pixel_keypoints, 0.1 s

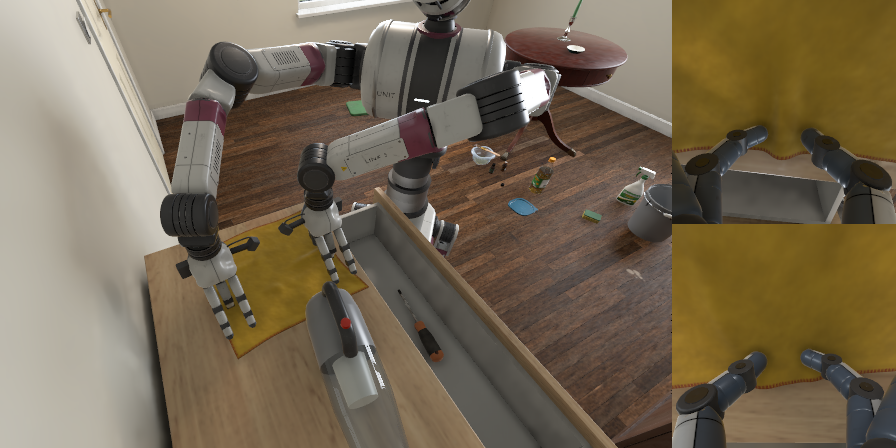R -238 145 726, 0 69 73, 52 62 -59, 30, tips 0 -25 145, 23 103 129, 0 23 146, -23 103 129. L -35 55 812, 0 69 72, -52 -62 59, 30, tips 0 25 145, 23 -103 129, 0 -23 146, -23 -103 129. Camera 826, 0 -69 -73

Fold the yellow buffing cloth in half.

R373551503386590499392612506t500505500m500496500 L483481501480526498489543504t500496500i500500500m500505500r500500500
